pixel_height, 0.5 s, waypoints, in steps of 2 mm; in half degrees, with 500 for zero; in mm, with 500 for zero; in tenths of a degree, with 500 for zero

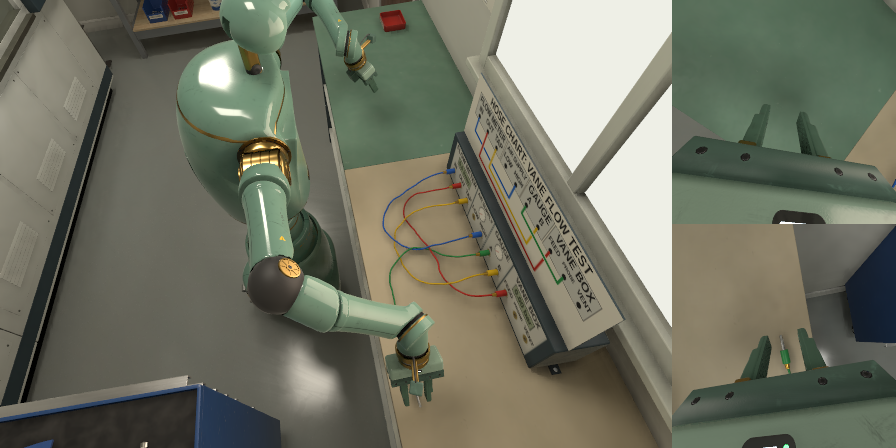R 109 911 122, 9 86 -50, -98 0 -18, 38. L 55 844 1104, 35 91 23, 55 0 -84, 38. Base. Camera 1813, -6 84 54, 100 8 0

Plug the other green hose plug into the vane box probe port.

R411381435501498500500 L369084485500500500500
